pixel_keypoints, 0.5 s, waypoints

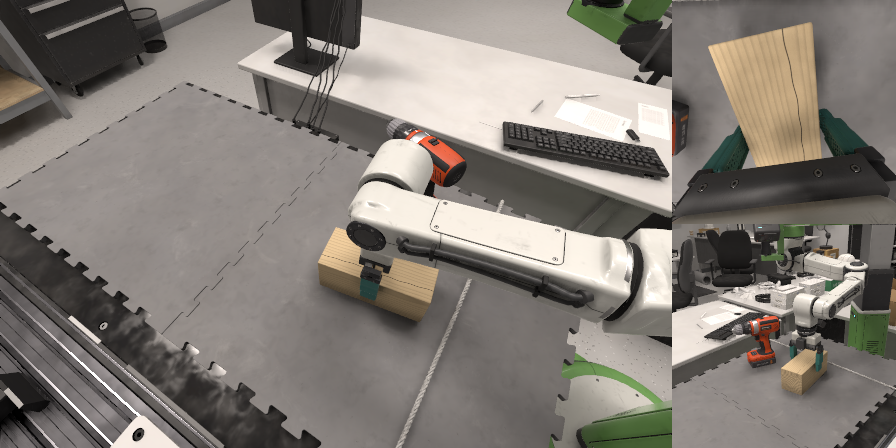R 76 78 576, 0 61 80, -38 74 -56, 94. Camera 574, 0 -60 -80

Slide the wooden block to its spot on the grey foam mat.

R546518545547537536528613540
